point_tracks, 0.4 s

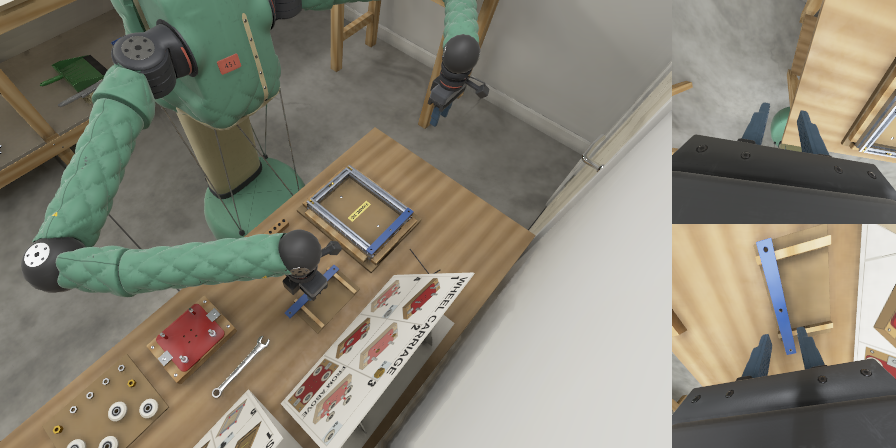R -76 157 942, -2 49 87, 73 60 -32, 36. L 298 -309 1127, -2 49 87, -68 63 -37, 40. Base. Camera 974, 2 -49 -87
0: (300.8, 268.9, 0.837)
1: (295.5, 280.7, 0.951)
2: (312.0, 295.9, 0.933)
10: (449.9, 82.5, 1.022)
11: (432.3, 121.5, 1.116)
12: (444.3, 110.5, 1.138)
base: (0.000, 0.000, 0.000)

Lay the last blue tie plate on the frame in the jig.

0: (303.2, 267.3, 0.845)
1: (297.6, 279.3, 0.958)
2: (314.0, 294.4, 0.940)
10: (449.9, 82.6, 1.022)
11: (432.3, 121.6, 1.116)
12: (444.3, 110.6, 1.138)
